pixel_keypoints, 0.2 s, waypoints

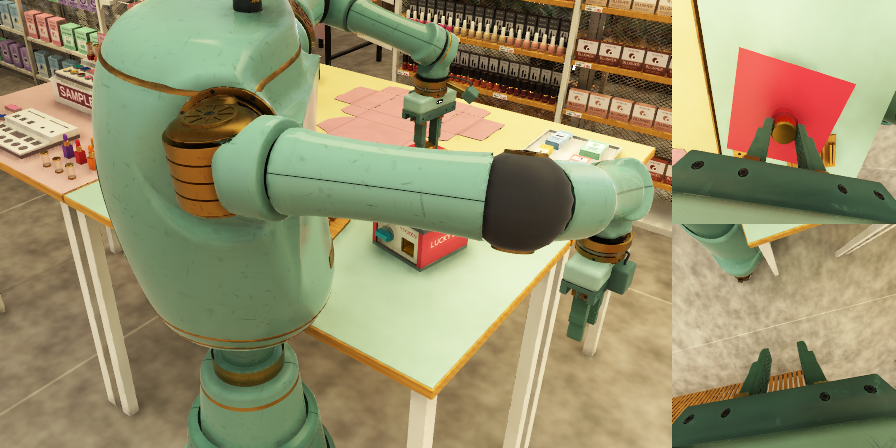R 344 138 944, 0 86 52, 65 -40 65, 37. L 186 -158 1393, 0 85 52, -73 35 -58, 31. Base. Camera 831, 0 -85 -52

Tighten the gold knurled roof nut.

R761538500 L594301500586386507593382494 B500500500
